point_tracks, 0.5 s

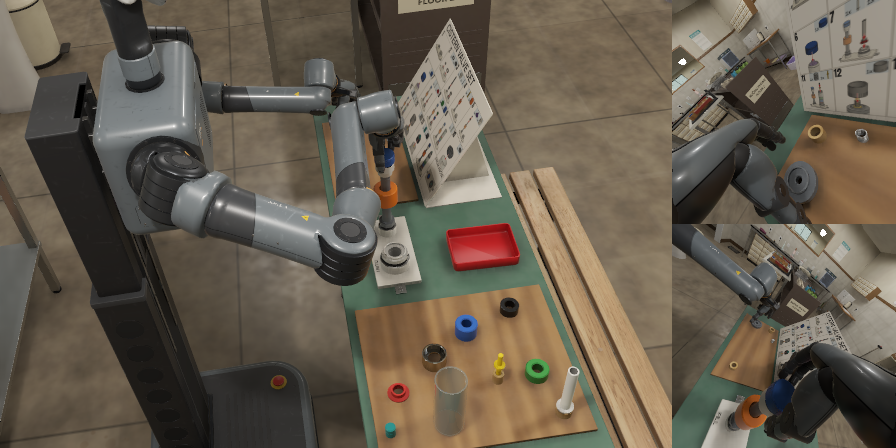R 103 -148 1654, 9 71 69, 19 -70 69, 53, tips 17 11 124, 27 81 125, 6 82 125, -13 41 63. L 29 -296 2069, 8 70 71, -39 67 -63, 96, tips 17 13 122, 29 -106 123, 6 -107 124, -13 -41 67. Base. Camera 1310, -8 -71 -70
0: (380.2, 109.2, 1.571)
1: (380.1, 165.4, 1.628)
2: (385.1, 143.9, 1.679)
3: (0.017, 0.011, 0.124)
4: (0.027, 0.081, 0.125)
5: (0.006, 0.082, 0.125)
6: (-0.013, 0.041, 0.063)
10: (342.7, 76.8, 1.984)
11: (337.4, 126.6, 2.033)
12: (353.8, 101.7, 2.106)
13: (0.017, 0.013, 0.122)
14: (0.029, -0.106, 0.123)
15: (0.006, -0.107, 0.124)
16: (-0.013, -0.041, 0.067)
base: (0.000, 0.000, 0.000)

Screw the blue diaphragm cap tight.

0: (381.3, 108.9, 1.570)
1: (396.3, 160.6, 1.634)
2: (371.3, 147.2, 1.673)
3: (0.017, 0.012, 0.124)
6: (-0.013, 0.040, 0.066)
10: (342.7, 76.7, 1.985)
11: (337.4, 126.6, 2.033)
12: (353.8, 101.7, 2.106)
15: (0.006, -0.108, 0.124)
